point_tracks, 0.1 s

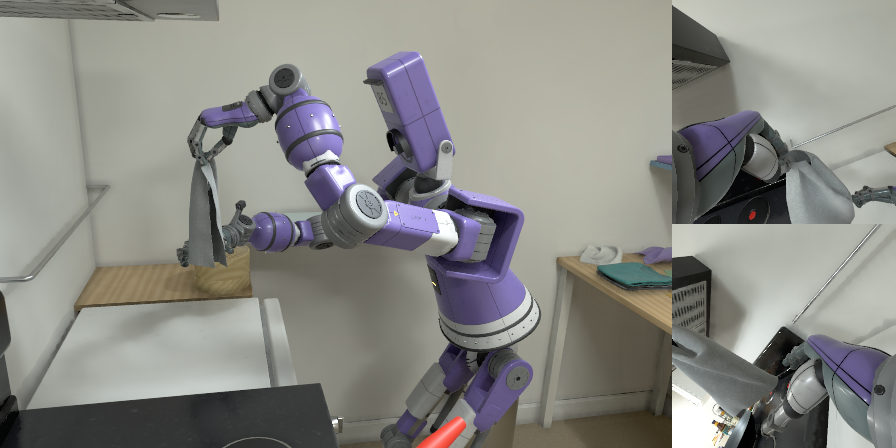R -299 65 1293, 31 29 -90, -95 6 -31, 86, tips 15 -2 126, 21 98 126, 4 100 125, -12 99 122. L -262 -136 1118, -39 84 38, 90 26 36, 0, tips 15 -46 122, 21 -57 125, 5 -56 124, -12 -52 122. Base. Camera 724, 2 -96 -29
0: (202.3, 234.8, 1.402)
1: (230.2, 248.9, 1.310)
2: (183.8, 252.3, 1.277)
3: (0.015, -0.002, 0.126)
4: (0.021, 0.098, 0.126)
5: (0.004, 0.100, 0.125)
6: (-0.012, 0.099, 0.122)
10: (224.6, 101.2, 1.072)
11: (210.6, 157.2, 1.121)
12: (200.9, 154.3, 1.114)
13: (0.015, -0.046, 0.122)
14: (0.021, -0.057, 0.125)
15: (0.005, -0.056, 0.124)
16: (-0.012, -0.052, 0.122)
base: (0.000, 0.000, 0.000)

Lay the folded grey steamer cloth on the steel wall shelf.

0: (198.4, 248.1, 1.393)
1: (229.1, 257.0, 1.303)
2: (181.5, 262.1, 1.264)
3: (0.015, -0.005, 0.125)
4: (0.021, 0.099, 0.126)
5: (0.004, 0.098, 0.125)
6: (-0.012, 0.097, 0.122)
10: (224.6, 101.2, 1.072)
11: (210.5, 157.3, 1.121)
12: (200.8, 154.3, 1.114)
13: (0.018, -0.060, 0.115)
14: (0.020, -0.044, 0.120)
15: (0.005, -0.052, 0.122)
16: (-0.012, -0.053, 0.122)
